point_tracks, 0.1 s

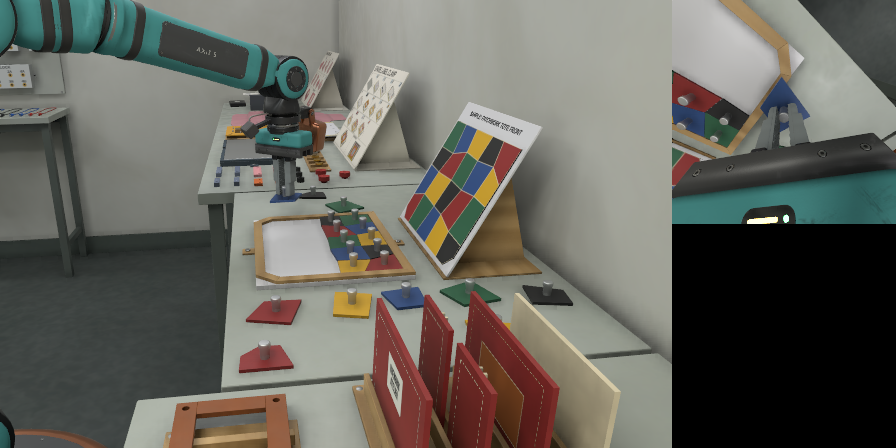R -105 -72 1229, 1 95 31, -85 -16 50, 13. Camera 383, -1 -95 -31
0: (282.3, 129.8, 1.192)
1: (290.9, 189.0, 1.221)
2: (277.8, 186.9, 1.238)

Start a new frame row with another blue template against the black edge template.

0: (289.5, 131.6, 1.174)
1: (293.6, 191.6, 1.203)
2: (289.2, 189.5, 1.219)
